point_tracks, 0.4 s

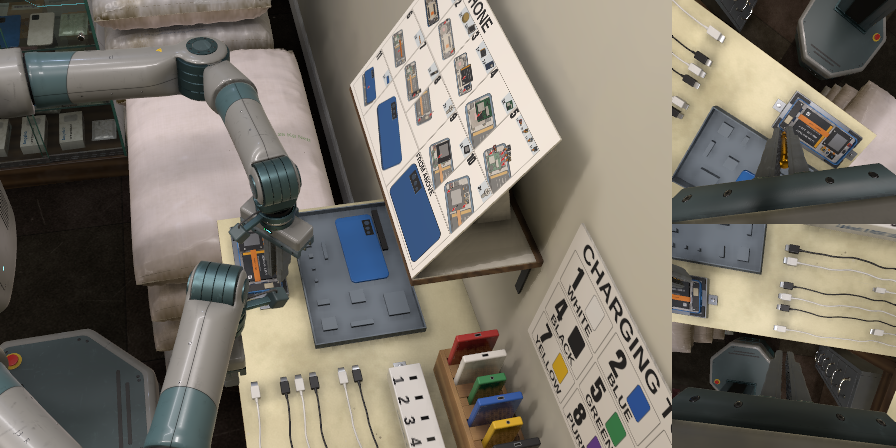R -173 248 1204, -5 61 79, 21 78 -59, 8. L -110 89 1397, -4 61 79, -82 -48 33, 10. Base. Camera 1219, 5 -62 -79
0: (224.4, 338.0, 1.109)
1: (228.7, 366.4, 1.212)
2: (230.8, 381.5, 1.195)
10: (275.9, 231.6, 1.302)
11: (270.9, 265.9, 1.402)
12: (283.5, 273.8, 1.392)
base: (0.000, 0.000, 0.000)

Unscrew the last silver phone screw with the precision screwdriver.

0: (224.6, 338.1, 1.109)
1: (228.8, 366.2, 1.212)
2: (231.0, 382.0, 1.195)
10: (276.2, 232.6, 1.303)
11: (272.6, 272.6, 1.395)
12: (282.2, 268.7, 1.401)
